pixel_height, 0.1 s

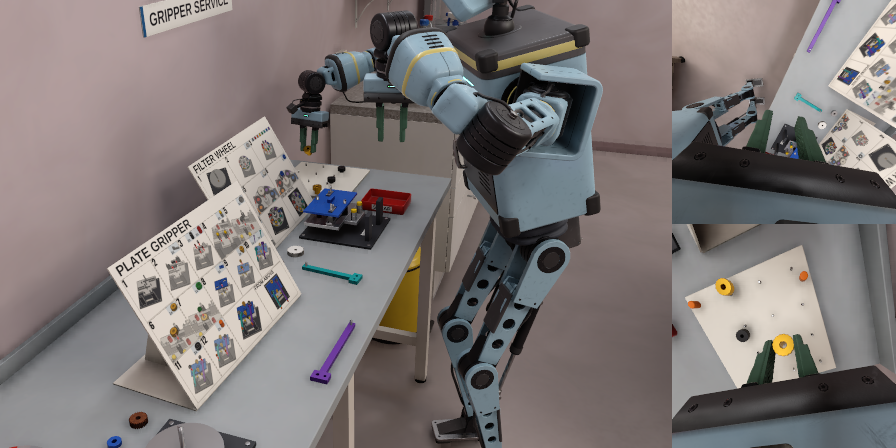R -98 718 2009, -8 99 -14, -89 -1 46, 26. L 108 436 1292, 0 100 -1, -99 1 12, 32. Base. Camera 828, -1 44 90, 100 1 0

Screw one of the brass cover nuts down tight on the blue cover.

R306149104484532512474 L391134392 B500500500
